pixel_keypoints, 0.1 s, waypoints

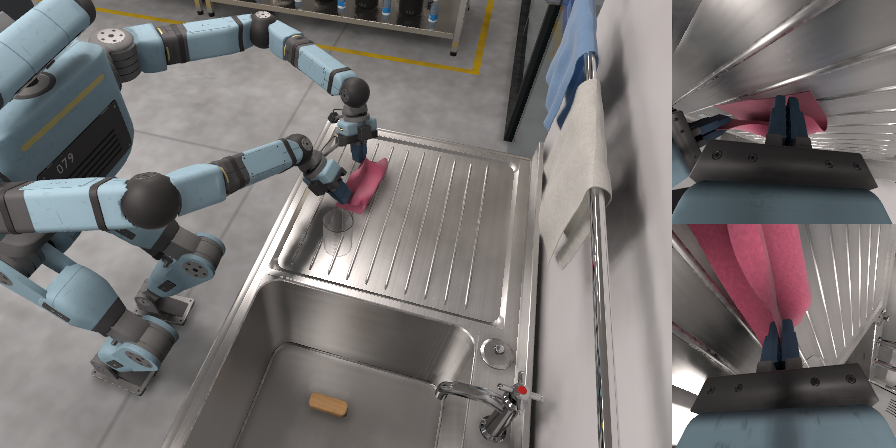R 21 -72 1245, 66 61 45, 62 -9 -78, 2. L 64 -185 1340, 8 89 44, 88 -27 39, 2. Camera 1831, 0 -65 -76

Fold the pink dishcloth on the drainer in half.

R475411503505458500509458505 L519335502524398501520400503
